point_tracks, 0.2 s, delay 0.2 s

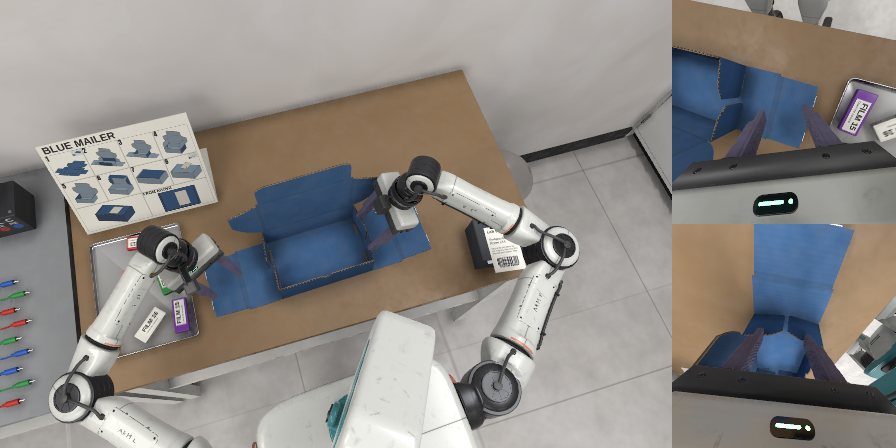R 78 14 1173, -37 43 83, 31 89 -32, 75. L -268 138 1155, 28 39 88, -74 67 -5, 68. Base. Camera 1181, 1 -37 -93
0: (390.0, 206.1, 1.074)
1: (360.7, 211.3, 1.188)
2: (373.9, 246.5, 1.158)
10: (195.8, 265.4, 1.049)
11: (208.9, 293.5, 1.152)
12: (236.7, 268.4, 1.157)
base: (0.000, 0.000, 0.000)

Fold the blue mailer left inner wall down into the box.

0: (387.6, 209.4, 1.096)
1: (360.6, 214.9, 1.213)
2: (373.9, 249.9, 1.179)
10: (200.9, 268.0, 1.049)
11: (200.3, 287.8, 1.158)
12: (235.2, 274.6, 1.163)
